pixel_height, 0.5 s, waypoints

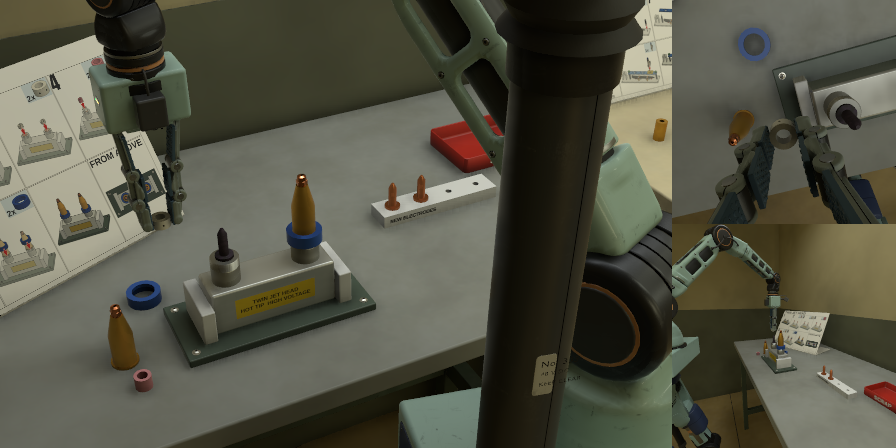R -224 585 918, 1 100 -1, 91 0 43, 23. Base. Camera 775, -1 55 83, 100 2 0

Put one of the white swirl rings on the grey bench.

R110271104500500501491 B500500500
